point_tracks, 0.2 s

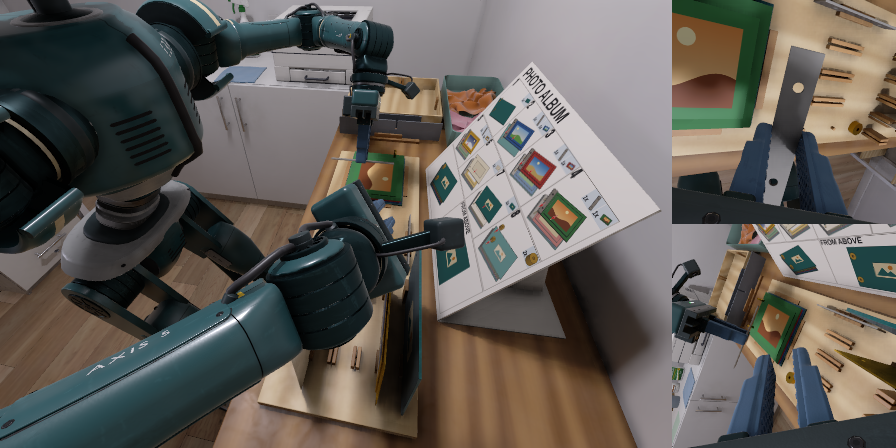R 59 -11 401, 34 -28 90, 50 86 8, 16. L 53 -138 627, -7 95 30, -18 28 -94, 21. Base. Camera 1316, -2 -71 -71
0: (354.4, 246.6, 0.294)
1: (373.2, 203.0, 0.400)
2: (386.6, 226.4, 0.403)
10: (367.1, 92.6, 0.592)
11: (360.0, 156.4, 0.608)
12: (361.9, 154.9, 0.647)
base: (0.000, 0.000, 0.000)

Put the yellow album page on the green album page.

0: (349.4, 311.3, 0.256)
1: (369.6, 233.4, 0.356)
2: (391.2, 254.7, 0.358)
10: (372.3, 90.6, 0.603)
11: (366.3, 152.9, 0.644)
12: (367.6, 149.7, 0.670)
